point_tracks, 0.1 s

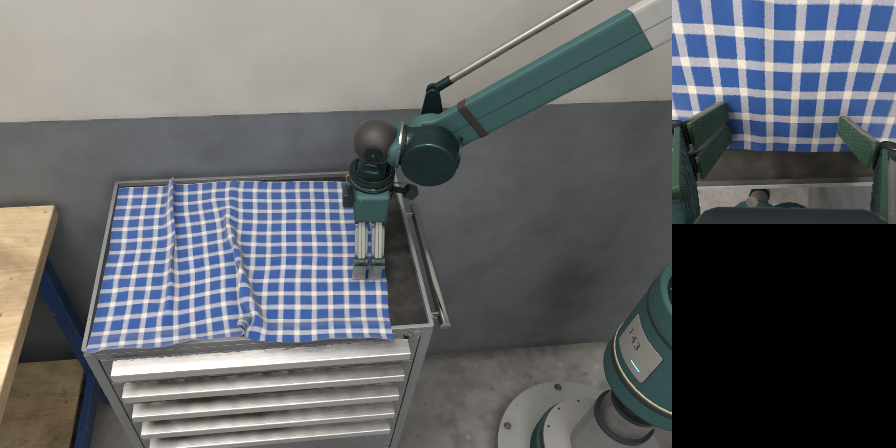R 61 51 1310, -4 67 74, -5 -74 67, 150. Camera 1014, 4 -67 -74
0: (366.8, 208.7, 1.221)
1: (365.8, 276.7, 1.253)
2: (359.7, 217.5, 1.367)

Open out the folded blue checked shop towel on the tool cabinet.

0: (366.3, 209.2, 1.223)
1: (365.2, 277.0, 1.255)
2: (359.2, 217.9, 1.368)
